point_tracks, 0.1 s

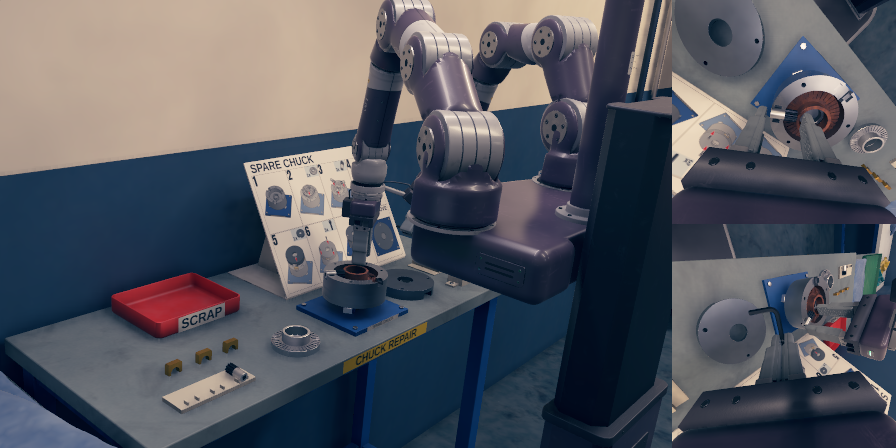R 159 11 1560, -52 80 -30, -42 -54 -73, 5. L 53 62 1482, -7 95 30, -20 28 -94, 48. Base. Camera 616, 7 -95 -30
0: (434.5, 184.8, 1.595)
1: (410.0, 231.0, 1.569)
2: (406.1, 224.9, 1.551)
10: (365.5, 197.1, 1.445)
11: (357.6, 258.1, 1.450)
12: (363.1, 247.6, 1.513)
base: (0.000, 0.000, 0.000)

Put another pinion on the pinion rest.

0: (434.5, 184.8, 1.595)
1: (409.7, 230.4, 1.567)
2: (406.5, 225.5, 1.552)
10: (365.0, 197.2, 1.444)
11: (357.1, 258.2, 1.449)
12: (362.6, 247.7, 1.512)
